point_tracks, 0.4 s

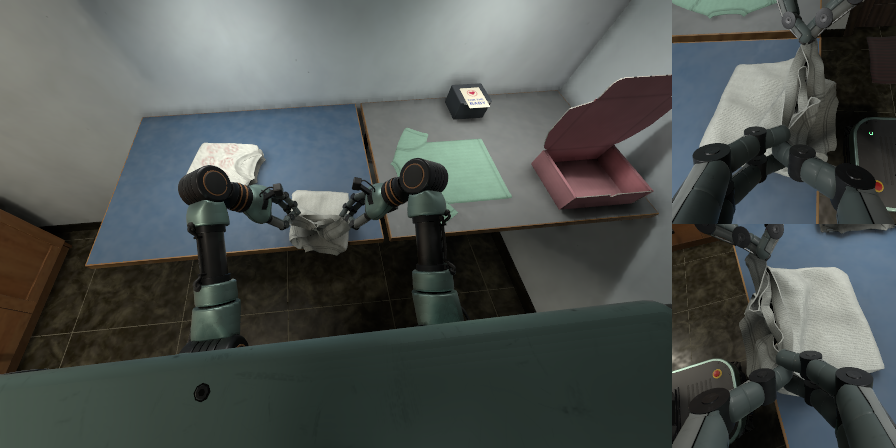R 29 -20 686, -61 30 74, 17 -86 48, 0, tips 0 -2 141, 12 2 143, -12 6 145. L -110 -24 680, 57 19 80, 16 93 -33, 0, tips 0 -1 141, 12 -3 144, -12 -2 144. Base. Camera 1476, 0 -49 -87
0: (379.8, 198.5, 0.597)
1: (345.4, 218.6, 0.681)
2: (346.5, 212.1, 0.691)
3: (0.000, -0.002, 0.141)
4: (0.012, 0.002, 0.143)
5: (-0.012, 0.006, 0.145)
10: (254.1, 201.8, 0.584)
11: (292.6, 217.2, 0.676)
12: (291.8, 210.0, 0.683)
13: (0.000, -0.001, 0.141)
14: (0.012, -0.003, 0.144)
15: (-0.012, -0.002, 0.144)
base: (0.000, 0.000, 0.000)

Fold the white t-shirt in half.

0: (380.0, 179.4, 0.574)
1: (345.5, 203.5, 0.659)
2: (346.6, 197.0, 0.669)
3: (0.000, 0.014, 0.132)
4: (0.012, -0.011, 0.137)
5: (-0.012, -0.011, 0.137)
10: (251.0, 183.0, 0.563)
11: (290.4, 202.6, 0.656)
12: (289.7, 195.4, 0.663)
13: (0.000, -0.015, 0.132)
14: (0.012, 0.011, 0.137)
15: (-0.012, 0.011, 0.137)
